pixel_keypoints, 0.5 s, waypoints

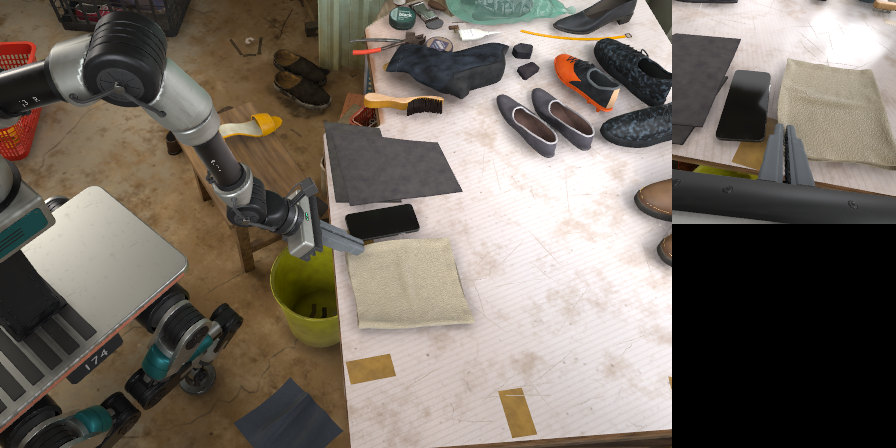R 41 46 1275, 74 32 60, 13 80 -58, 4. Camera 1652, 1 -58 -81

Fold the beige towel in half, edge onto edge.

R474503497517518502521543493
